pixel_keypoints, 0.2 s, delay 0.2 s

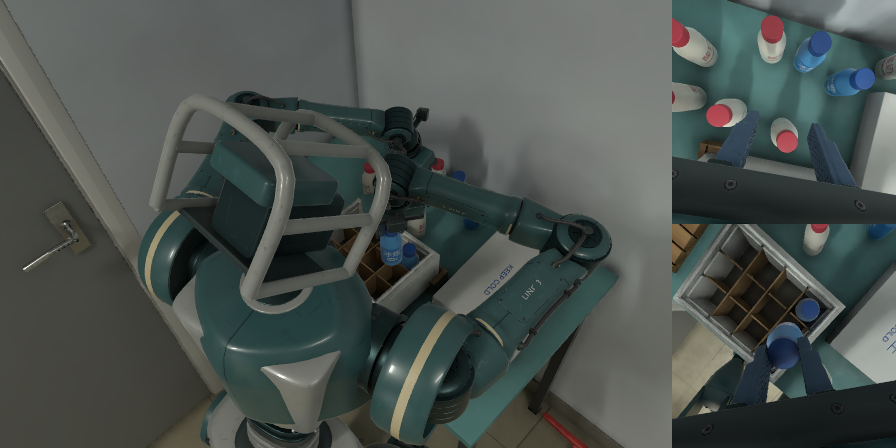R 110 9 1104, 6 42 90, 99 -15 1, 29. L 196 -114 1293, 34 41 85, 70 49 -52, 52. Base. Camera 1883, -9 -64 -76

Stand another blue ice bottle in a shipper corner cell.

R539507505533546503542542504 L616391491639443487618417490 B500500500
